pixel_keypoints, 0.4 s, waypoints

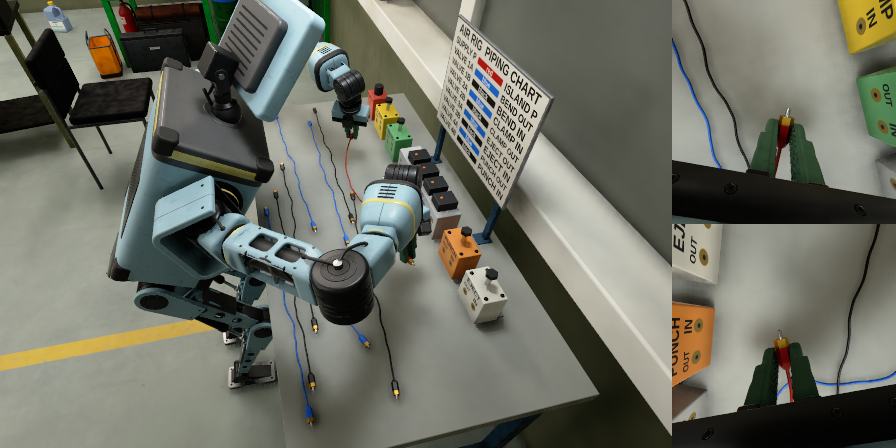R 174 76 972, 14 81 57, -83 41 -38, 14. L 53 -297 1320, 8 47 88, 95 22 -20, 14. Base. Camera 861, 0 -67 -74

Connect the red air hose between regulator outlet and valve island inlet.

R557414574564467575562475576 L513288532521332526516330527 B500500500
